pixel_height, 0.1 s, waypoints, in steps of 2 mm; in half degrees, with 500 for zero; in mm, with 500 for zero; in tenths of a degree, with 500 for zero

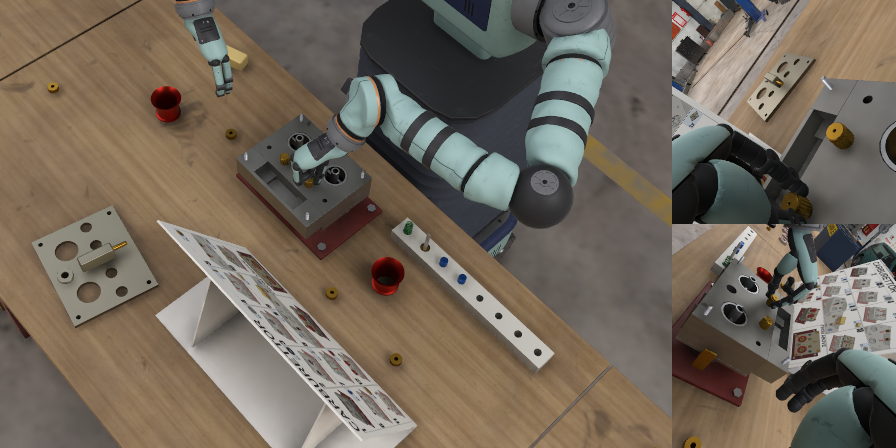R -131 1177 978, 1 100 0, 38 0 -92, 54, tips 13 6 105, 18 73 105, 3 72 105. L 29 1226 804, 0 100 0, 91 0 42, 0, tips 7 -29 105, 21 -47 106, 6 -38 58. Base. Camera 2143, 5 86 50, 100 -6 0

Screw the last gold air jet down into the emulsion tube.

R217074483499501501501t499499500i500500500m500500500 L308179458500500500499t494500499i504498499m500500499 B500500500
